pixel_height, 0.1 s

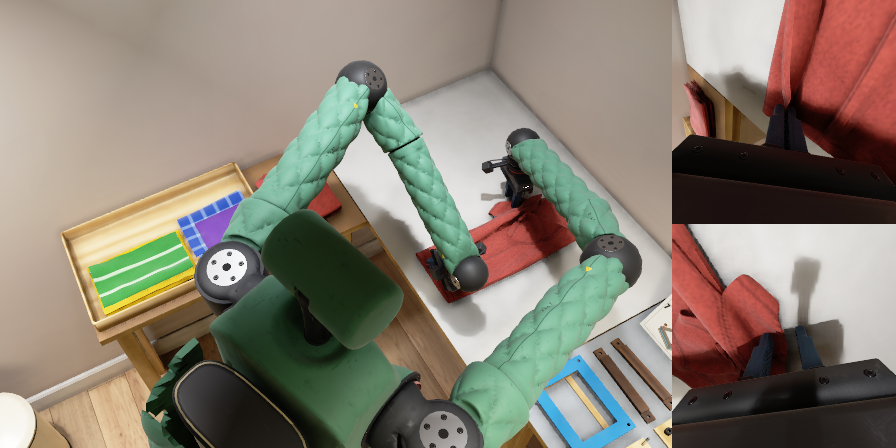R 435 1605 1202, 2 100 -7, -25 7 97, 31. L 197 1596 990, -31 73 61, 34 68 -65, 3. Base. Camera 1620, -3 82 57, 100 4 0

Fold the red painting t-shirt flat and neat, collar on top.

R511198014500500500495 L432262024500500500498
